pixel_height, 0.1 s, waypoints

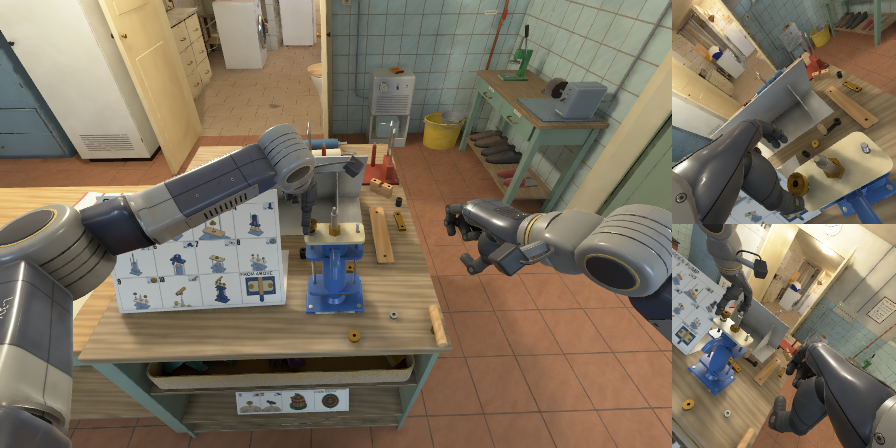R 200 383 353, -18 95 25, -27 -30 91, 20, tips 17 22 106, 17 71 108, 6 43 74, -10 40 66, -21 39 60. L -59 442 509, 0 100 0, 2 0 -100, 78, tips 12 4 123, 24 -90 126, 6 -89 125, -10 -40 66, -21 -39 59. Base. Head 0 43. Camera 715, 0 68 73, 100 0 0

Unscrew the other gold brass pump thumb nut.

R455246331500500500501t500499500i500501500m500500499r500500500l499500499 L315215271500499500492t508491501i500499500m499500500r500501500l500500500 B500500500 E499500
